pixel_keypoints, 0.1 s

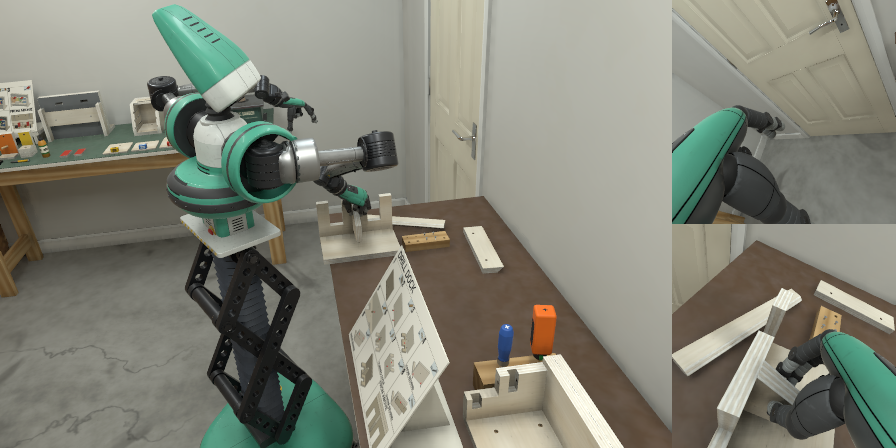R 68 -41 1854, 2 70 72, 100 -8 5, 14, tips 15 31 124, 23 60 125, 6 61 125, -11 43 56, -22 42 51. L -125 -359 2010, 21 80 56, -74 51 -45, 96, tips 15 13 123, 23 -106 124, 7 -106 126, -10 -40 66, -22 -39 60. Base. Camera 971, -8 -88 -48

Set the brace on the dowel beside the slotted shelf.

R519442501516482501522482500t502513496i499493498m499494497r500500500l500500500 L457308500m500501500r500500500l500500500 B500500500
